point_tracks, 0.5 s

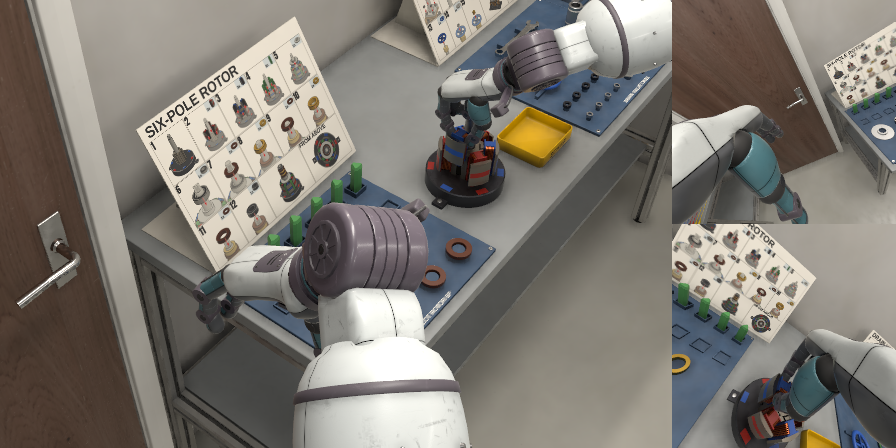R 232 -168 1708, 3 63 77, -75 -49 43, 9, tips 22 37 153, 24 78 155, 9 56 79. L -64 123 1004, 0 70 72, 86 37 -36, 119, tips 21 14 152, 30 -130 154, 6 -130 154. Camera 1242, 0 -70 -72
0: (465.4, 83.5, 1.615)
1: (466.9, 135.9, 1.701)
2: (454.0, 128.7, 1.714)
3: (0.022, 0.037, 0.153)
4: (0.024, 0.078, 0.155)
5: (0.009, 0.056, 0.079)
10: (270.9, 262.7, 0.919)
11: (330.9, 363.4, 0.980)
12: (223.9, 310.6, 1.029)
13: (0.021, 0.014, 0.152)
14: (0.030, -0.130, 0.154)
15: (0.006, -0.130, 0.154)

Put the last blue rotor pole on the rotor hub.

0: (465.9, 85.5, 1.618)
1: (465.2, 136.5, 1.706)
2: (456.4, 131.7, 1.715)
3: (0.025, 0.060, 0.146)
4: (0.027, 0.057, 0.147)
10: (271.4, 262.5, 0.918)
11: (331.3, 363.4, 0.979)
12: (224.4, 310.5, 1.029)
